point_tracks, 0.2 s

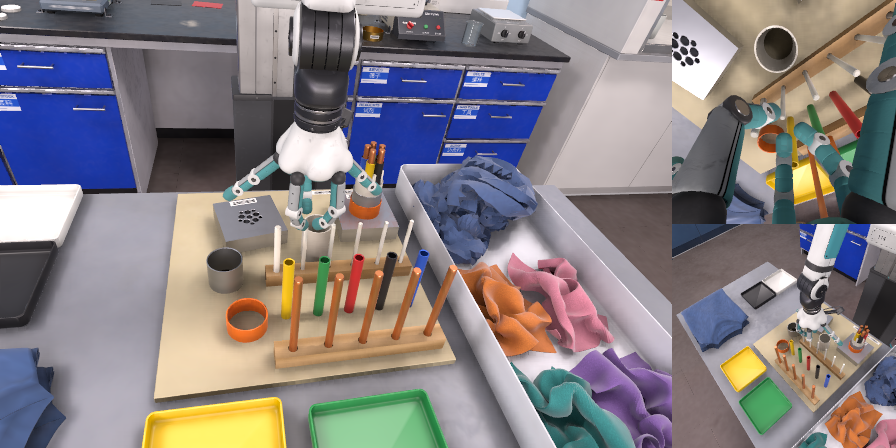R -40 -15 640, -11 77 63, 21 64 -74, 22, tips 0 -19 147, 113 -37 129, 11 15 147, -11 15 147, -113 -37 129. Camera 548, 11 -77 -63
0: (314.3, 141.9, 0.564)
1: (305.6, 204.7, 0.656)
2: (310.1, 222.2, 0.625)
3: (0.000, -0.019, 0.147)
4: (0.113, -0.037, 0.129)
5: (0.011, 0.015, 0.147)
6: (-0.011, 0.015, 0.147)
7: (-0.113, -0.037, 0.129)

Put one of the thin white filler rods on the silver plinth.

0: (312.3, 148.5, 0.567)
1: (304.0, 210.1, 0.659)
2: (308.3, 227.8, 0.628)
3: (0.000, -0.018, 0.146)
4: (0.114, -0.037, 0.128)
5: (0.011, 0.016, 0.147)
6: (-0.011, 0.016, 0.147)
7: (-0.114, -0.037, 0.128)
